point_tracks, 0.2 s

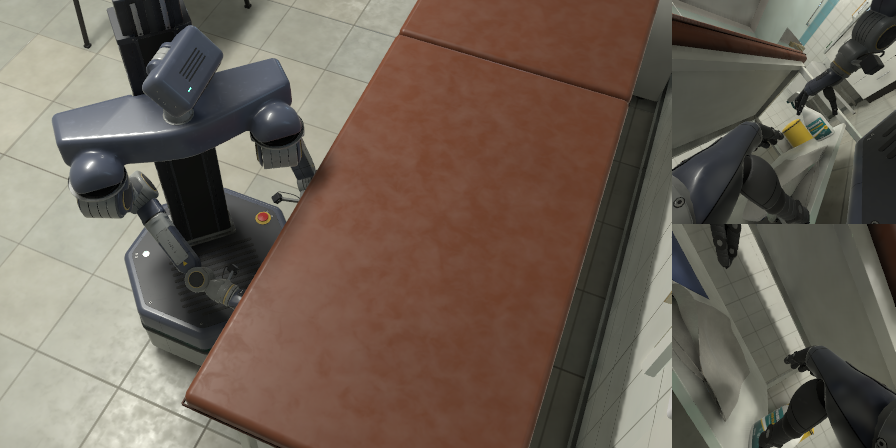R -154 268 1911, 52 83 20, 78 -37 -50, 96, tips 15 -12 123, 22 106 124, 4 106 125, -12 107 122, -28 102 103. L -73 97 2068, 5 99 12, -5 -12 99, 96, tips 15 12 123, 22 -106 124, 4 -106 125, -13 -107 122, -28 -103 103. Camera 2073, 0 -57 -82
0: (251.2, 288.3, 1.887)
1: (260.1, 331.9, 1.940)
2: (292.9, 318.6, 1.882)
3: (0.015, -0.012, 0.123)
4: (0.022, 0.106, 0.124)
5: (0.004, 0.106, 0.125)
6: (-0.012, 0.107, 0.122)
7: (-0.028, 0.102, 0.103)
10: (306.7, 215.3, 2.053)
11: (308.8, 254.0, 2.125)
12: (309.4, 260.8, 2.010)
13: (0.015, 0.012, 0.123)
14: (0.022, -0.106, 0.124)
15: (0.004, -0.106, 0.125)
16: (-0.013, -0.107, 0.122)
17: (-0.028, -0.103, 0.103)

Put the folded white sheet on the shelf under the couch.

done
